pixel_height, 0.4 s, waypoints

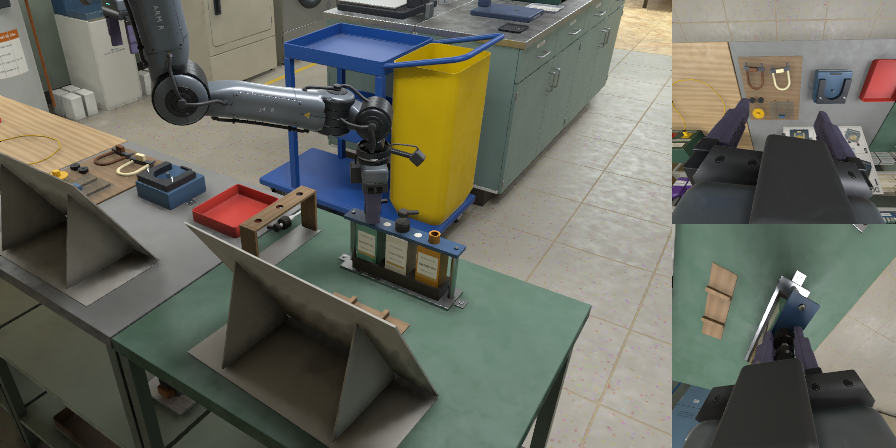R 69 637 1067, 0 100 0, -5 0 100, 29. L -561 424 1589, 0 100 0, 69 0 -73, 94. Base. Camera 782, -1 53 85, 100 1 0

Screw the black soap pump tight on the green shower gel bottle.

R371212144500519500471 L125044358 B500500501
